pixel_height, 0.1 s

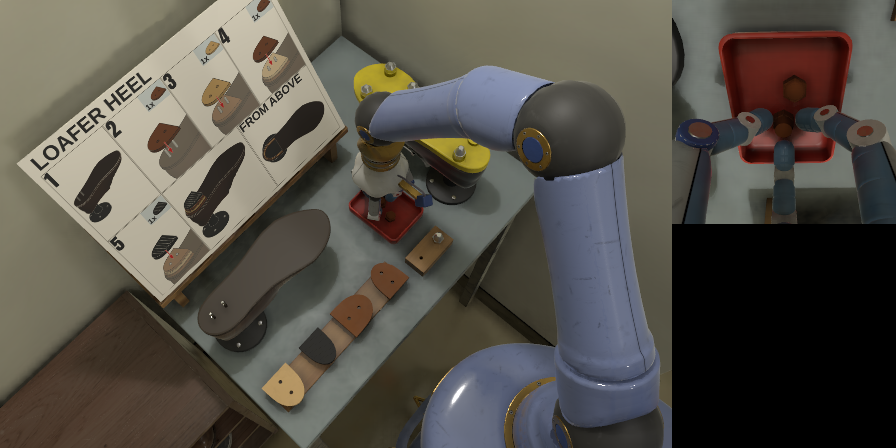R 24 981 469, 0 100 -1, -96 0 -29, 23, tips 0 -19 147, 17 10 146, -17 10 147. Base. Camera 1008, -5 92 40, 100 5 0

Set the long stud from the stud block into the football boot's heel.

R379195039500500500501t500500500i500500500m501499500 B500500500
